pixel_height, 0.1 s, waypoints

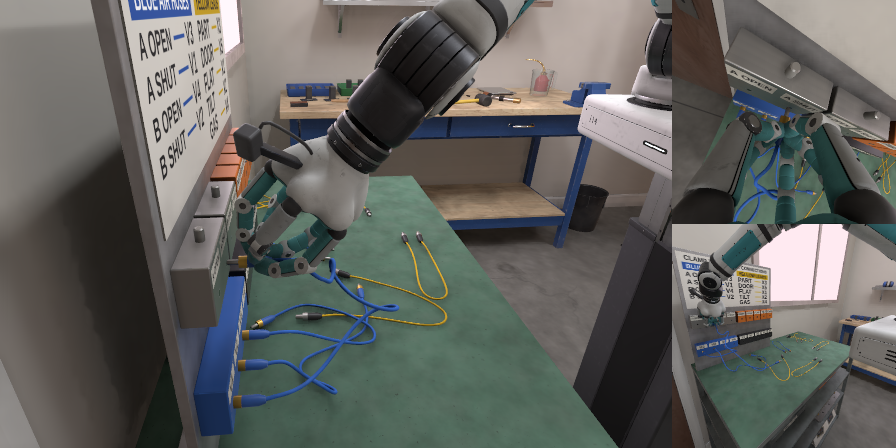R -80 240 409, -63 78 5, 31 19 93, 3, tips 0 -8 141, 8 -3 141, 4 6 140, -4 13 143, -11 -8 143. Base. Camera 520, 0 45 90, 100 -1 0

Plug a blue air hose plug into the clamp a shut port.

R259252279500500500506t500515489i478507482m487483483r514474477l526515477 B500500500
